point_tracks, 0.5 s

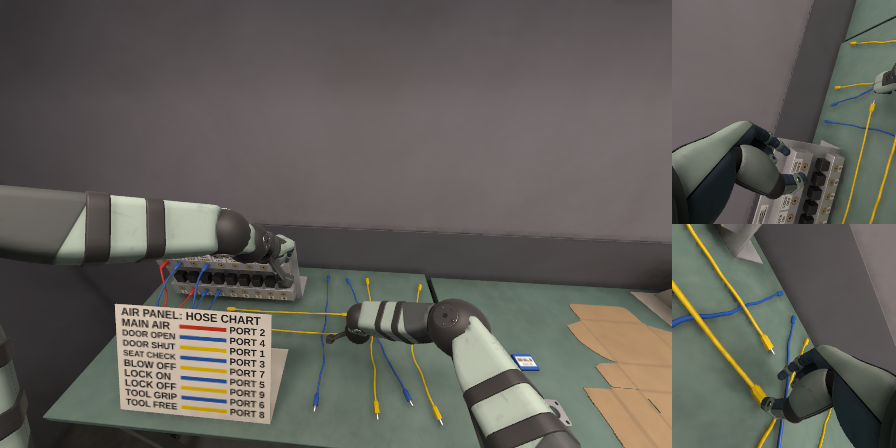R 75 356 768, 14 79 59, 4 -60 80, 17, tips 13 18 105, 13 60 105, 5 36 62, -8 34 55. L -138 105 571, -22 70 68, -41 57 -71, 17, tips 13 -19 105, 13 -60 105, 5 -37 62, -8 -34 55. Base. Camera 1598, 0 -82 -58
0: (353.5, 306.9, 0.696)
1: (357.0, 332.2, 0.753)
2: (356.6, 321.7, 0.782)
3: (0.013, 0.018, 0.105)
4: (0.013, 0.060, 0.105)
5: (0.005, 0.036, 0.062)
6: (-0.008, 0.034, 0.055)
10: (283.8, 232.7, 0.489)
11: (276.7, 269.3, 0.558)
12: (285.1, 259.1, 0.584)
13: (0.013, -0.019, 0.105)
14: (0.013, -0.060, 0.105)
15: (0.005, -0.037, 0.062)
16: (-0.008, -0.034, 0.055)
base: (0.000, 0.000, 0.000)

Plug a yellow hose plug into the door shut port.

0: (353.6, 308.4, 0.699)
1: (357.2, 333.4, 0.756)
2: (356.7, 322.8, 0.786)
3: (0.013, 0.019, 0.105)
4: (0.012, 0.060, 0.105)
5: (0.005, 0.037, 0.062)
10: (283.9, 232.7, 0.489)
11: (276.7, 269.3, 0.558)
12: (285.2, 259.1, 0.584)
13: (0.014, -0.018, 0.105)
